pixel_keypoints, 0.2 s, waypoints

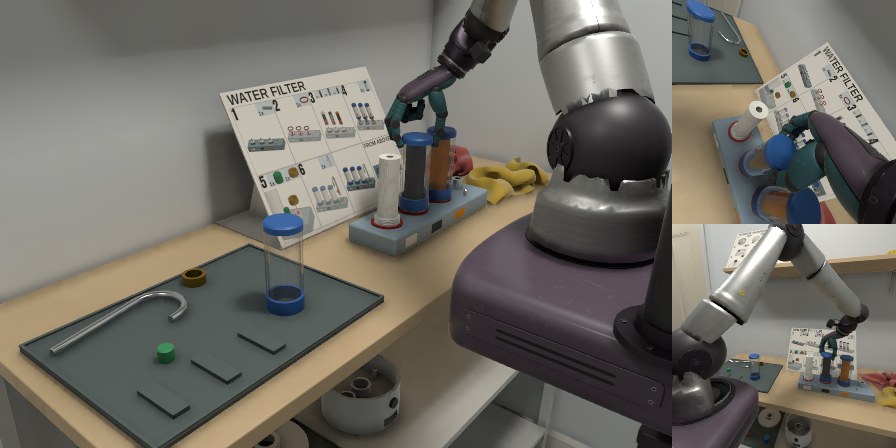R 151 -157 1144, 0 92 39, -100 -1 2, 49, tips 15 14 124, 24 79 125, 6 78 125, -10 40 62, -21 40 56. Base. Camera 484, 0 -92 -39

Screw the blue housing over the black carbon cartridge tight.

R583274499592375488566369511t503536490i498482497m500481495r500500498l500500498 B500500500
